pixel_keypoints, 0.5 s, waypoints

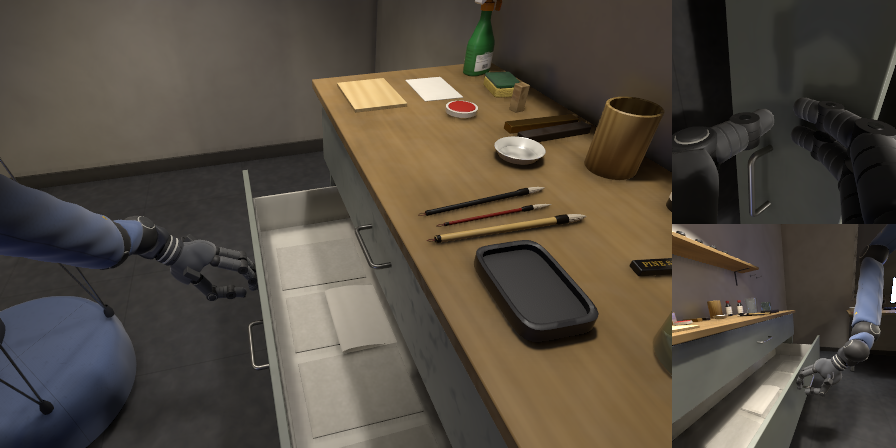R -213 142 1017, 70 45 56, 68 -67 -30, 18, tips 0 -22 177, 15 19 178, -15 19 178. Camera 890, -2 -79 -61

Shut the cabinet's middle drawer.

R404547517443585515454566511t500500500i500504501m500504500
